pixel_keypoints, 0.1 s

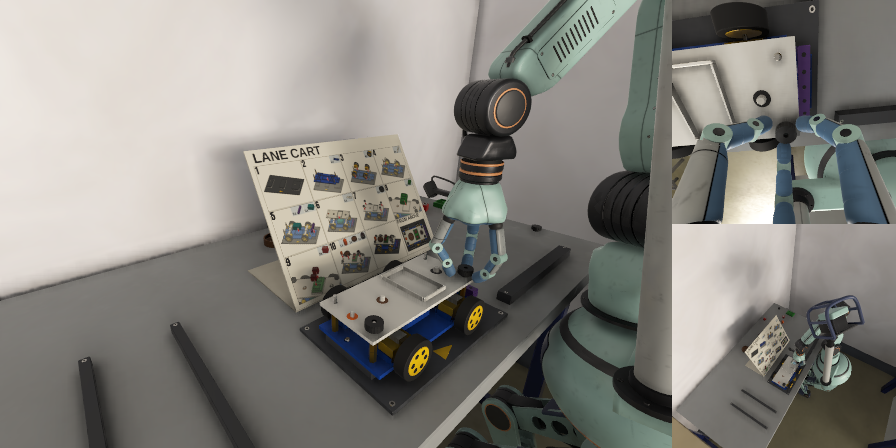R 214 73 547, 0 93 37, 100 -3 5, 32, tips 0 -24 146, 20 13 147, -20 12 147. Base. Camera 360, 0 -93 -37

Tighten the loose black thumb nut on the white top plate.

R638461502614564503639563500t500504501i496497500m505497500 B500500500
